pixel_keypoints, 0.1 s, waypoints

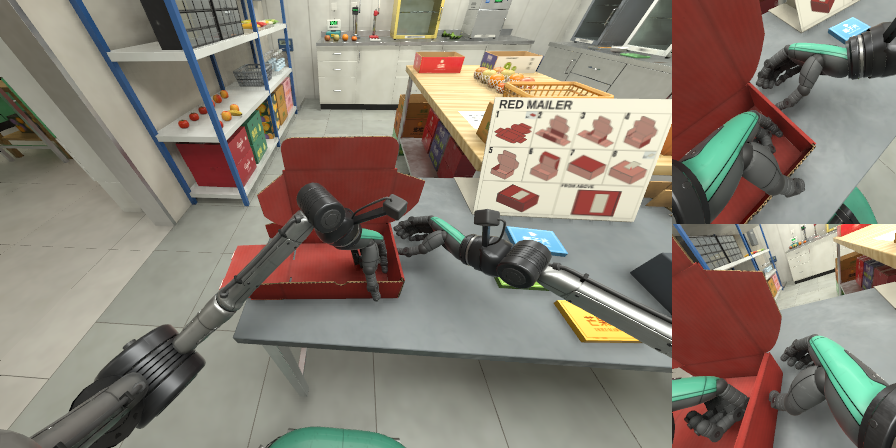R 149 39 517, -81 30 51, 18 -69 70, 51, tips 15 17 124, 21 84 125, 4 84 125, -12 85 122, -28 86 109. L 91 112 456, 30 92 26, -41 38 -83, 51, tips 17 0 124, 12 -90 125, 6 -44 73, -10 -40 65, -21 -40 58. Base. Head 4 32. Camera 441, -1 -71 -70

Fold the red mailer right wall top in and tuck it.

R623520447564563445564521460t504494501i500500500m500500500r500500500l500500500 L529501498540597503548568492t499498501i503500500m500500499r500500500l499500499 B500500500 E496505
